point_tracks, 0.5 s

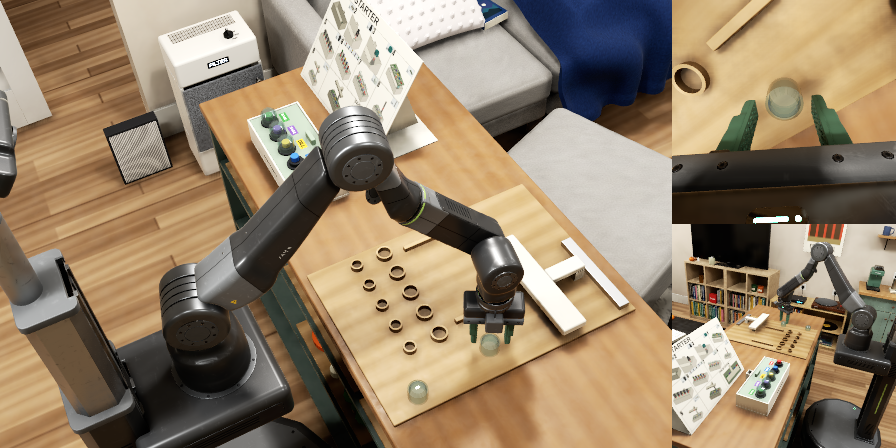R 303 220 1611, 8 66 75, 99 1 -12, 54. Base. Camera 1432, -8 -66 -75
0: (493.3, 299.3, 1.521)
1: (470.5, 334.6, 1.616)
2: (508.6, 335.6, 1.607)
base: (0.000, 0.000, 0.000)

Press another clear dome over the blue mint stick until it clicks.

0: (492.0, 307.3, 1.540)
1: (479.9, 342.0, 1.632)
2: (497.0, 342.5, 1.628)
